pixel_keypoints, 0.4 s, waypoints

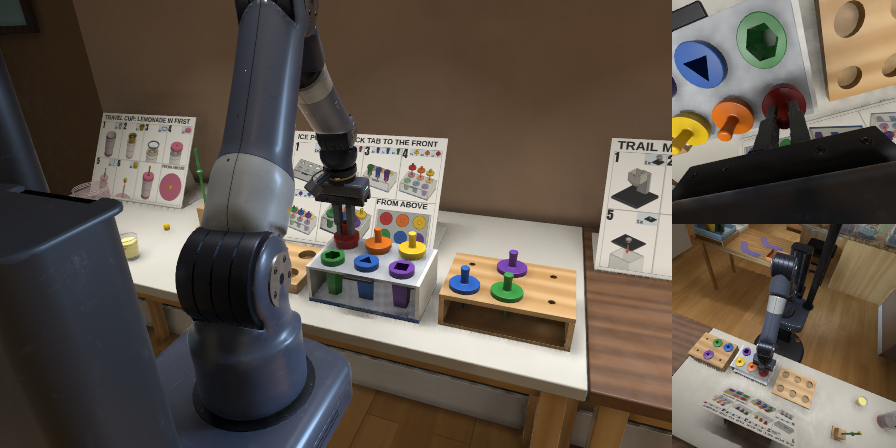R 22 10 1054, 9 86 50, -91 -13 39, 15. Base. Camera 596, -6 -90 -43

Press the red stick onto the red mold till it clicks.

R505435508515510506504508503 B500500500
